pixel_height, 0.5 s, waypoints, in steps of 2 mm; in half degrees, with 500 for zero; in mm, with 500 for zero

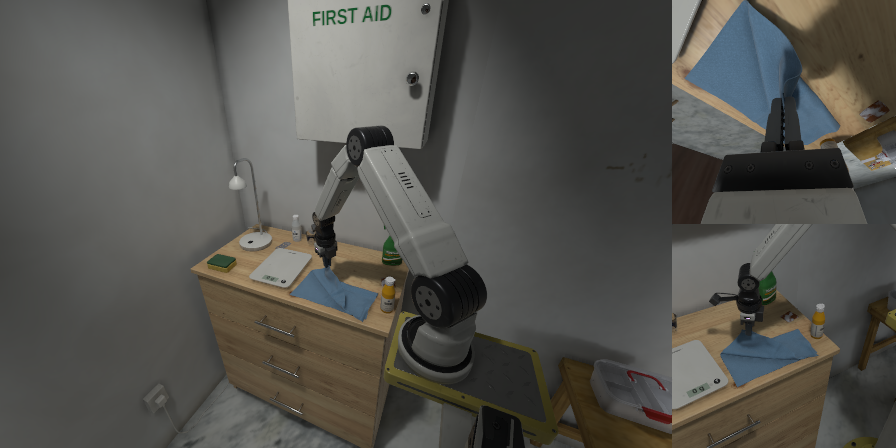R -31 565 783, 4 99 9, 84 -8 53, 2. Camera 1475, 0 46 89, 100 0 0

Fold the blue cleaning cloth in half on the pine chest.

R301276444514440482498
